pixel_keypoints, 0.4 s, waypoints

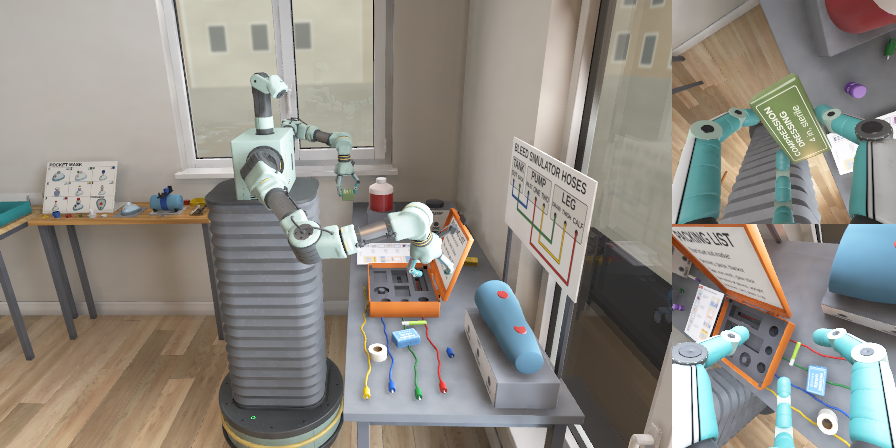R 283 119 1315, 36 54 76, -12 84 -54, 80, tips 0 -52 146, 39 22 147, -40 23 147. L 43 -156 2164, 3 93 36, 100 -4 3, 66, tips 0 47 147, 32 -20 146, -32 -21 146. Base. Camera 828, -3 -93 -35

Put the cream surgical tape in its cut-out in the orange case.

R569554498572583487575610488t500512499i489494498m512494498 L507414500515450500501451500t500489499i499505500m502508499 B500500500
